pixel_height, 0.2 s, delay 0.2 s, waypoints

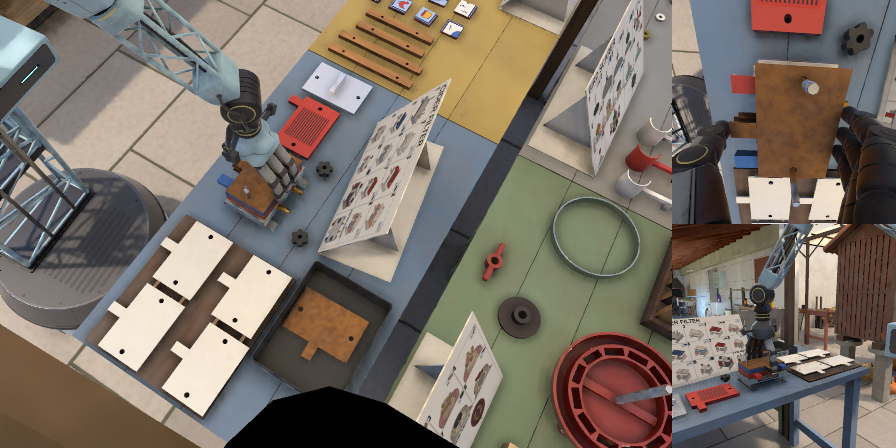R -157 1131 651, 2 100 -1, 86 -2 -52, 144, tips 0 -84 177, 30 83 179, 0 83 179, -30 83 179. Base. Camera 1222, 3 91 41, 100 -3 0

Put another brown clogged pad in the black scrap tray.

R257170091500500500484t500508502i500495501m500495501r500496501 B500500500
